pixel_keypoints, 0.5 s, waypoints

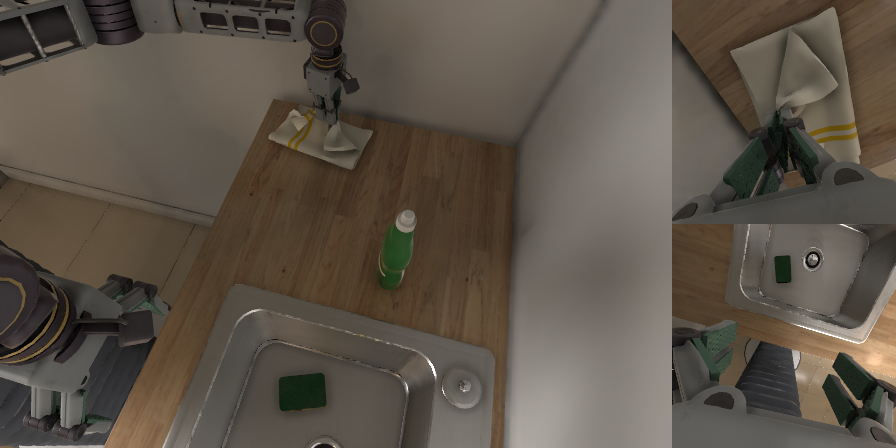R -241 150 430, -2 49 87, -25 84 -48, 112. L -21 -261 914, -1 49 87, -46 77 -44, 3. Camera 1625, 2 -49 -87

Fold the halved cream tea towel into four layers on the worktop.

R218659500 L490273501489339503492332499
